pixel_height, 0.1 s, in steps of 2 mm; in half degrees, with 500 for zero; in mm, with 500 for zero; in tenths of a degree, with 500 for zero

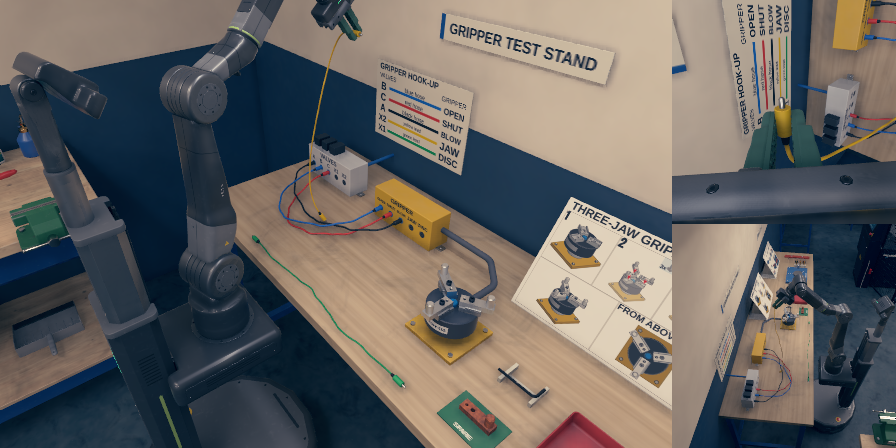R 38 305 1218, 46 78 42, -58 62 -52, 13. Base. Camera 1764, -1 59 81, 100 2 0

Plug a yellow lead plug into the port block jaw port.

R359029730503501497487 B500500500
